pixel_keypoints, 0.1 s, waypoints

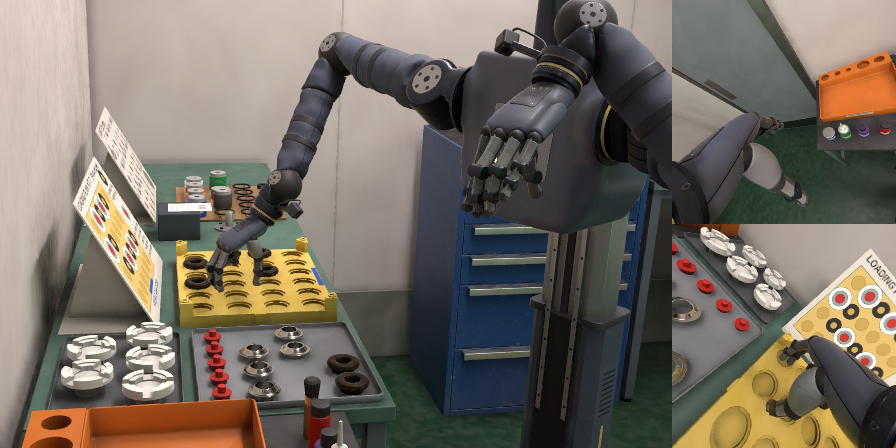R -202 119 1795, -4 96 28, -90 9 -42, 64, tips 15 7 124, 24 86 126, 6 87 126, -10 40 65, -22 40 58. L 200 -33 1033, -3 96 28, 76 -16 63, 96, tips 15 12 123, 21 -106 124, 4 -106 125, -13 -107 122, -28 -104 102. Base. Camera 1524, 3 -96 -28

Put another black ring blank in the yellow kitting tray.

R424515469441595472407607467t500500500i500500500m500500500r500500501l500500502 L676305500 B500500500
